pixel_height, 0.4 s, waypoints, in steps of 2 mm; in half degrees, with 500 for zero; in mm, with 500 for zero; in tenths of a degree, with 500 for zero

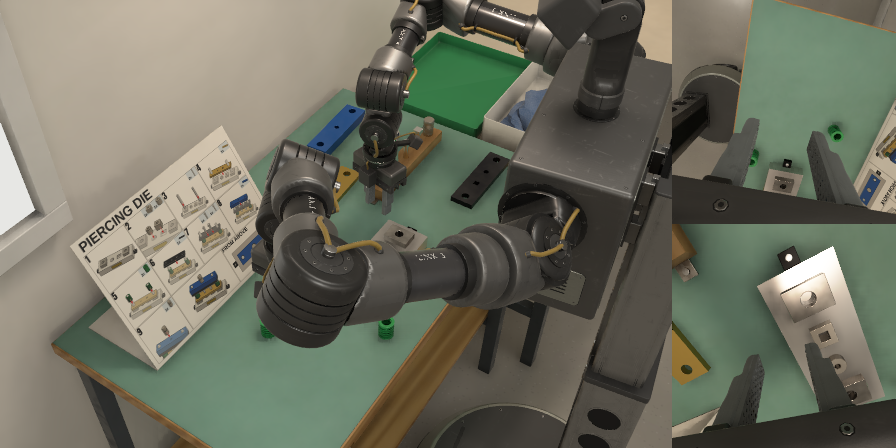R 70 1137 1217, 0 100 0, 68 0 -74, 38. L -84 964 793, 0 100 0, -83 0 56, 44. Base. Camera 2119, -1 70 71, 100 2 0

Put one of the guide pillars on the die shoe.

R383138513501479500501 L292306577 B500500500
